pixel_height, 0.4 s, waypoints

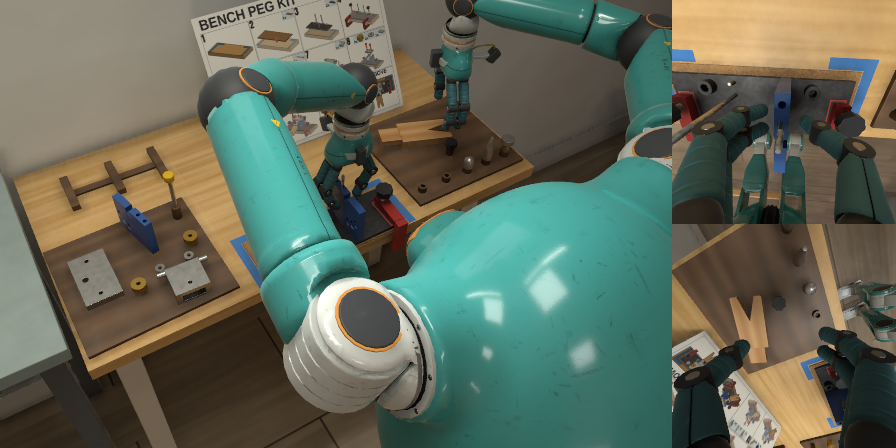R 238 793 997, 1 100 0, 17 0 -98, 76, tips 0 -47 146, 12 46 147, -12 46 147. L 42 855 816, -3 100 -6, 86 5 51, 34, tips 0 26 146, 12 -25 147, -12 -25 146. Base. Camera 934, 2 75 66, 100 -3 0

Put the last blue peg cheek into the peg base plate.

R445106141500500500501t500500500i500500500 L338169144501493500501t500501500i500499500m500500500 B500500500
